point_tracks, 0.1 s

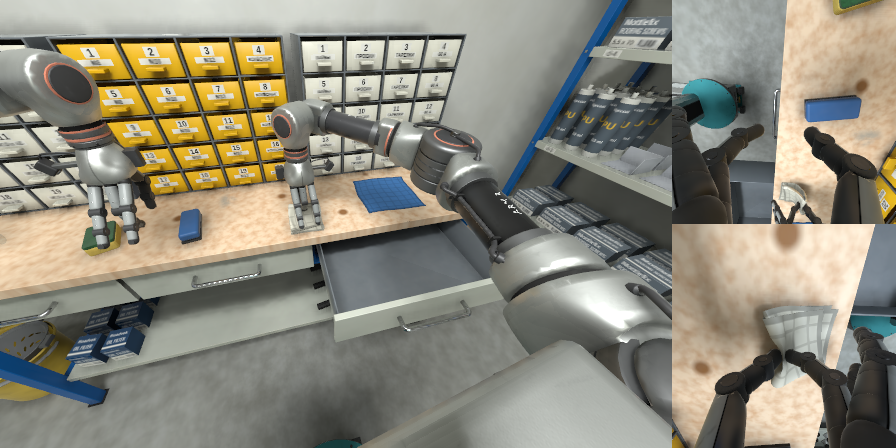R -100 -56 663, -1 75 66, 35 62 -70, 0, tips 0 -10 146, 23 83 143, 0 8 146, -23 86 142. L -407 -27 475, 0 75 66, -24 -65 72, 46, tips 0 33 145, 23 -102 129, 0 -31 147, -23 -103 129. Base. Camera 1309, 0 -75 -66
0: (296.9, 167.0, 0.583)
1: (300.4, 202.1, 0.670)
2: (302.1, 206.0, 0.656)
3: (0.000, -0.010, 0.146)
4: (0.023, 0.083, 0.143)
5: (0.000, 0.008, 0.146)
6: (-0.023, 0.086, 0.142)
10: (104.4, 156.9, 0.395)
11: (148.5, 201.4, 0.499)
12: (136.8, 220.1, 0.451)
13: (0.000, 0.033, 0.145)
14: (0.023, -0.102, 0.129)
15: (0.000, -0.031, 0.147)
16: (-0.023, -0.103, 0.129)
base: (0.000, 0.000, 0.000)

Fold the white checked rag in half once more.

0: (294.6, 159.6, 0.555)
1: (298.9, 197.3, 0.641)
2: (300.4, 201.2, 0.627)
3: (0.000, 0.003, 0.140)
4: (0.023, 0.078, 0.145)
5: (0.000, -0.008, 0.139)
6: (-0.023, 0.089, 0.140)
10: (104.3, 156.9, 0.395)
11: (148.4, 201.4, 0.499)
12: (136.7, 220.2, 0.451)
14: (0.023, -0.103, 0.129)
15: (0.000, -0.031, 0.146)
16: (-0.023, -0.102, 0.129)
